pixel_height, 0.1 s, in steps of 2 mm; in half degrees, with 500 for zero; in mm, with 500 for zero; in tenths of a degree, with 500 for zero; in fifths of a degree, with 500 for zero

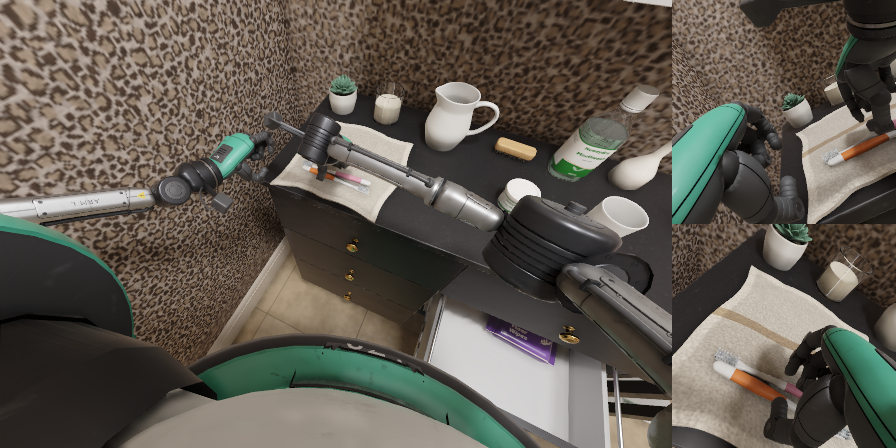R -26 466 443, -14 99 8, 44 -1 90, 14, tips 18 26 107, 17 68 108, 6 43 74, -10 40 66, -21 39 59. L -158 426 433, 44 77 46, -35 62 -70, 18, tips 16 -24 106, 17 -70 107, 7 -43 74, -10 -40 66, -22 -40 59. Base. Head 14 55. Camera 1351, -1 85 52, 100 1 0

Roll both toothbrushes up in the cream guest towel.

R332167452510500495503t499498500i499502500m500500500r500500500l501500499 L270160463t500500500i500500500m500500500r500500499l500500500 B500500500 E499499
